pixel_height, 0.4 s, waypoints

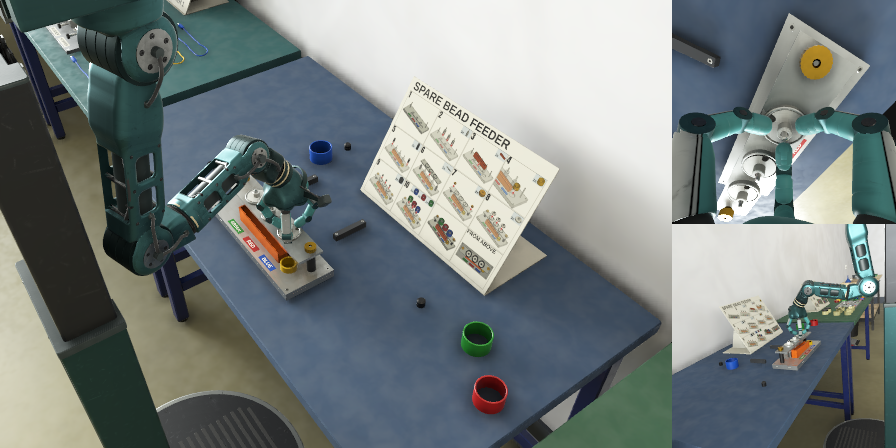R -115 996 1037, 0 100 0, -85 0 -52, 28, tips 0 -22 137, 19 11 137, -19 11 137. Base. Camera 1078, -1 69 73, 100 1 0

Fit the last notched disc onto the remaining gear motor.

R288230081500499500493t500505500i495497500m504497500 B500500500
